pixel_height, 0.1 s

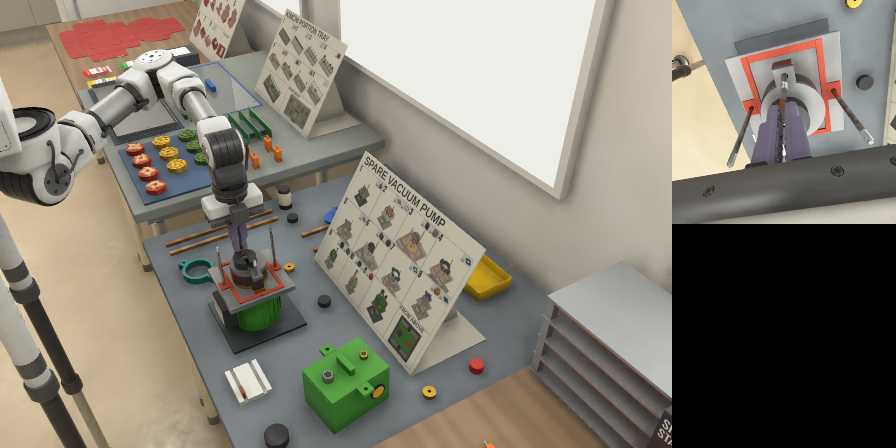R -223 755 948, 0 100 0, 88 0 48, 5. Base. Camera 953, -2 60 80, 100 3 0

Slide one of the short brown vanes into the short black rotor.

R239244194500500500495 B500500500
